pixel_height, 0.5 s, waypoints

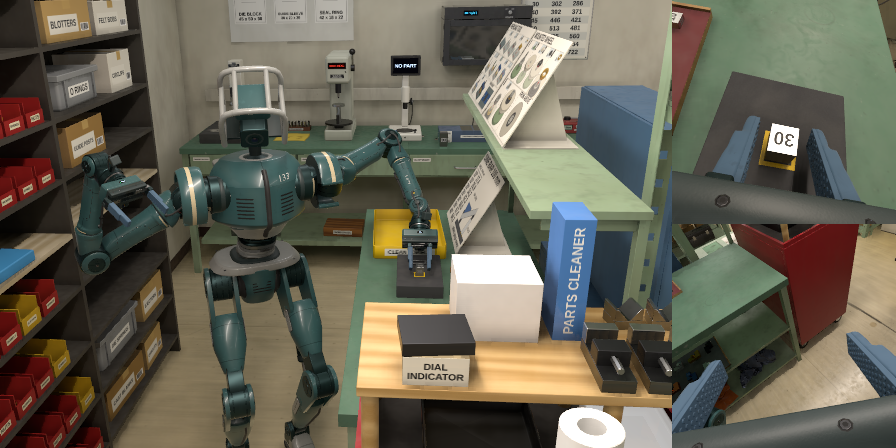R -500 542 1539, 70 52 -49, -57 -1 -82, 110. L 241 818 1794, -8 62 -78, -99 0 10, 44. Base. Camera 887, -1 35 94, 100 2 0

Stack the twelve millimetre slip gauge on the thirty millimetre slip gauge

R145213346 L421252109500500500510 B500500500
